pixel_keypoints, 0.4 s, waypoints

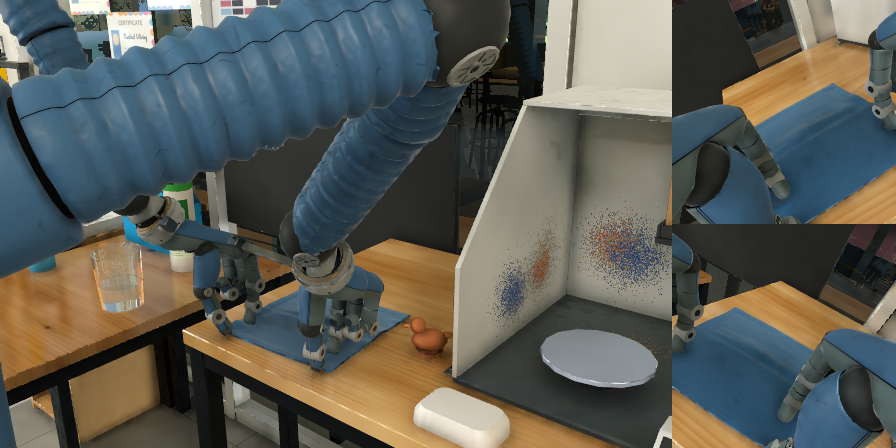R -16 213 1145, -10 90 42, 50 -31 81, 13, tips 27 47 198, 28 103 200, 11 70 120, -19 65 107. L -187 175 1273, 17 96 21, -71 27 -65, 13, tips 26 -47 198, 28 -102 200, 11 -70 120, -19 -65 106. Camera 585, -3 -95 -31

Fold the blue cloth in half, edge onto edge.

R500594506490689511496681501t502530490i505470490m500499495r500500495 L391547505400640508408633501t502476493i505527492m500501495r500500495
